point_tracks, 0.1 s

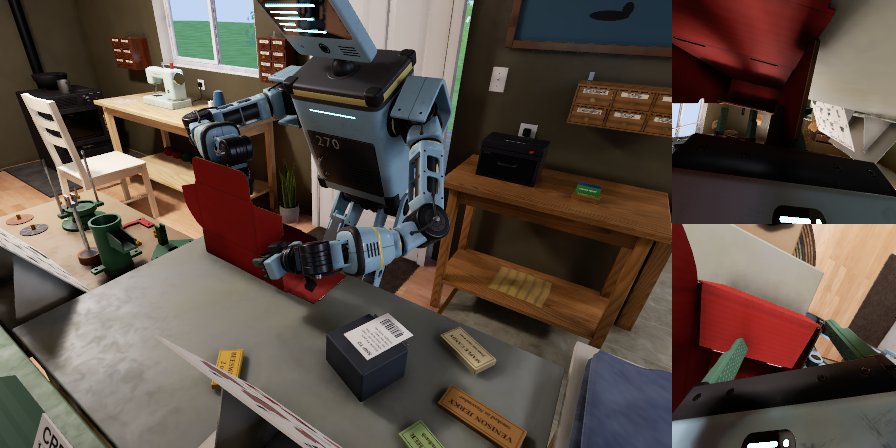R -292 -36 1146, -13 78 62, 2 -62 78, 110. L -198 97 988, -74 10 66, -58 40 -71, 2. Base. Camera 1424, 2 -88 -48
0: (236.4, 177.1, 1.072)
1: (232.7, 224.6, 1.095)
2: (242.3, 198.8, 1.197)
10: (289.0, 258.5, 0.908)
11: (255.3, 262.5, 0.980)
12: (261.6, 258.4, 0.996)
base: (0.000, 0.000, 0.000)

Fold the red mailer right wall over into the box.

0: (237.6, 176.8, 1.075)
1: (233.7, 224.4, 1.095)
2: (238.4, 198.9, 1.197)
10: (289.1, 259.3, 0.909)
11: (255.6, 263.0, 0.981)
12: (261.3, 259.2, 0.996)
